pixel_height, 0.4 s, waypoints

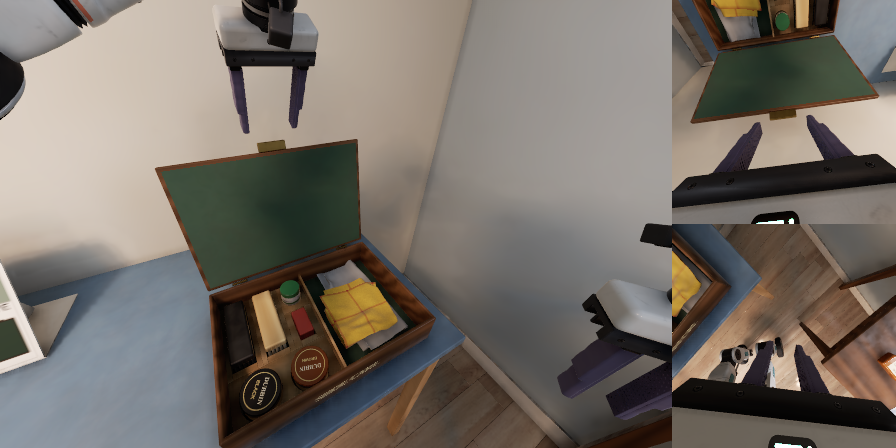R 331 342 110, 0 100 0, 91 0 -42, 40. L -129 88 472, -25 85 47, -88 0 -47, 83. Base. Head 5 35. Camera 525, 0 57 82, 100 0 0

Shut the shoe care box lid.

R594393183 L270142392498501499488 B500500500 E499500
